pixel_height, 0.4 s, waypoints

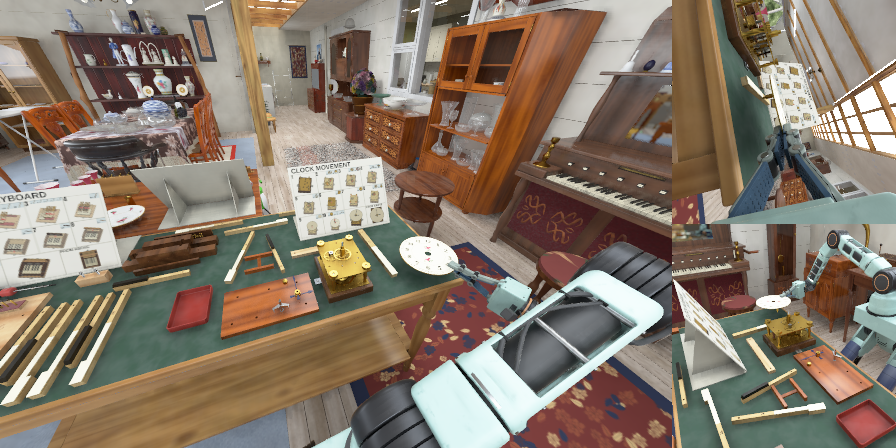R 376 525 498, -67 -3 74, 2 -100 -2, 1. Base. Camera 603, 0 58 81, 100 0 0

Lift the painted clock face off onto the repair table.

R451272055501501500499 B500500500
